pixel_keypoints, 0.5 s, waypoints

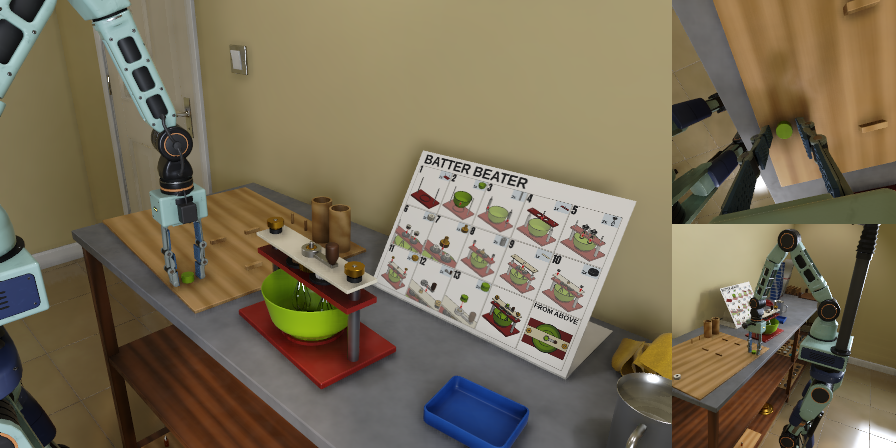R -314 100 1120, -1 92 39, 79 -23 56, 44. Base. Camera 559, 0 -92 -39

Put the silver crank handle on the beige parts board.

R372388392360486393394474400 B500500500
